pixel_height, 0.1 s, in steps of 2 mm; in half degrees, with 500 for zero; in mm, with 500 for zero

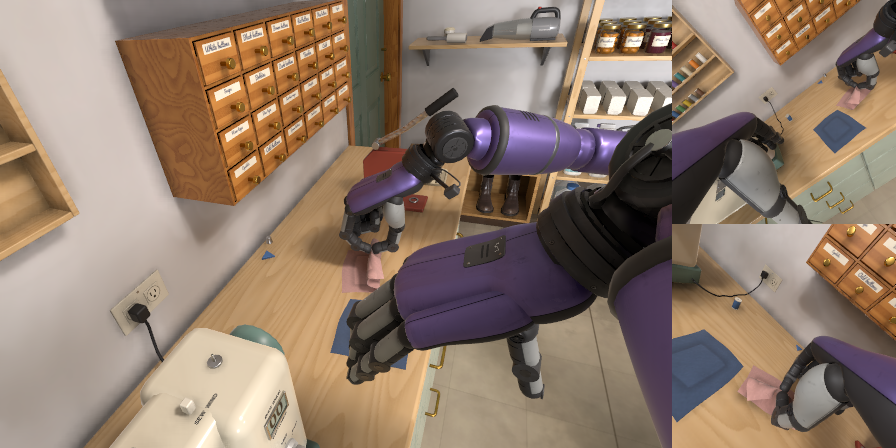R 42 595 752, -5 100 2, -99 -5 15, 0, tips 30 69 194, 32 94 196, 11 79 110, -18 75 98, -39 73 89. L 111 434 308, 0 100 0, 93 0 -37, 168, tips 26 19 216, 37 -182 218, 7 -183 219, -22 -184 213, -49 -181 180. Camera 1538, -5 56 83, 100 8 0

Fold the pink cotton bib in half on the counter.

R378249473499499498500t502517492i503483492m500500500r499501500l501499501 L446359552500500500500
